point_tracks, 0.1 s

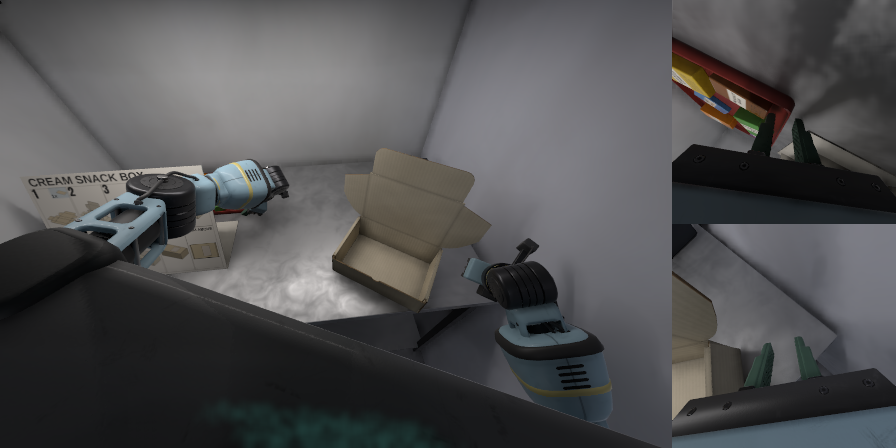R 368 130 573, 29 13 95, 87 37 -32, 30. L -325 -56 805, -67 35 65, 10 92 -39, 25. Base. Head 18 50. Camera 604, 0 -64 -77
0: (497.7, 278.7, 0.459)
1: (468.6, 269.4, 0.581)
2: (489.7, 278.2, 0.565)
10: (259.8, 192.8, 0.727)
11: (244.2, 213.1, 0.797)
12: (244.9, 202.0, 0.814)
base: (0.000, 0.000, 0.000)
head: (0.313, 0.871)

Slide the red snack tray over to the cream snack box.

10: (259.8, 192.8, 0.727)
11: (244.3, 211.3, 0.799)
12: (244.8, 203.7, 0.811)
head: (0.311, 0.871)
